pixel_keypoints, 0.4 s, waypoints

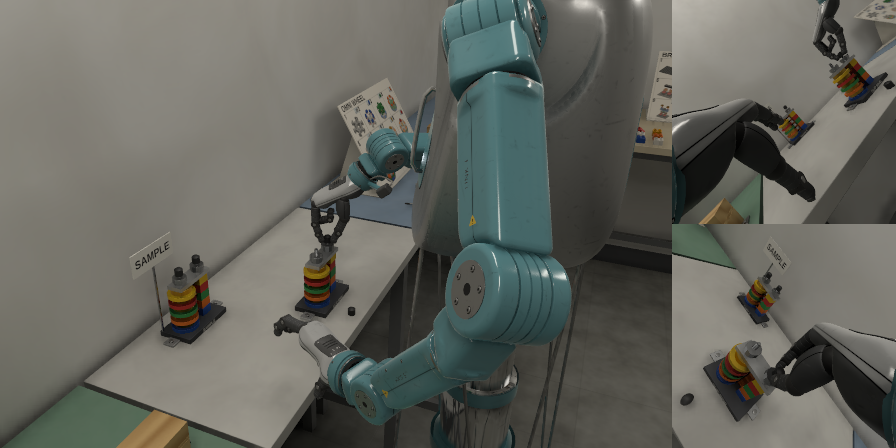R -18 27 1248, -7 90 44, -99 -10 4, 2, tips 15 34 124, 17 58 126, 7 45 63. L -56 223 978, -41 48 78, 49 83 -25, 96, tips 15 12 123, 21 -106 124, 4 -106 125. Base. Camera 710, 0 -90 -44

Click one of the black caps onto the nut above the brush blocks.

R494438500495517501487516500t504516495i502485494m500500500 L494665500 B500500500
